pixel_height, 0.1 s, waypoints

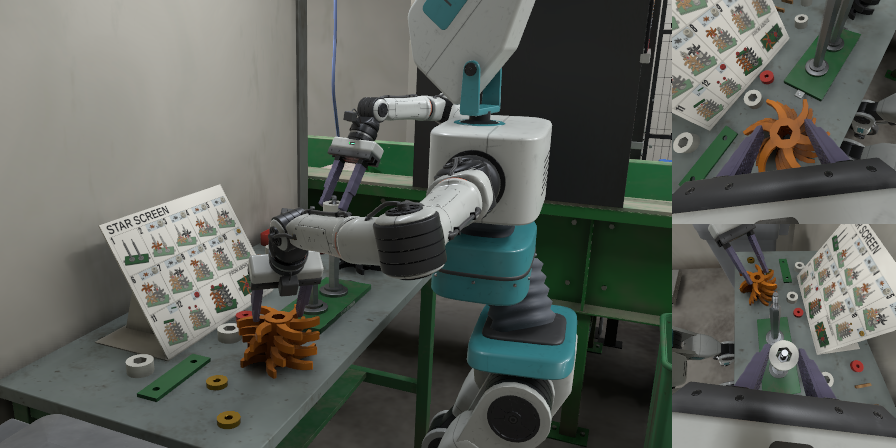R -3 388 1536, -37 82 -44, -76 0 65, 50. L -111 523 1202, -16 82 56, 96 0 27, 76. Base. Camera 630, 0 27 96, 100 -1 0

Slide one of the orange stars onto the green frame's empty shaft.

R333209227500500500490 L277311105500500500500 B501500500
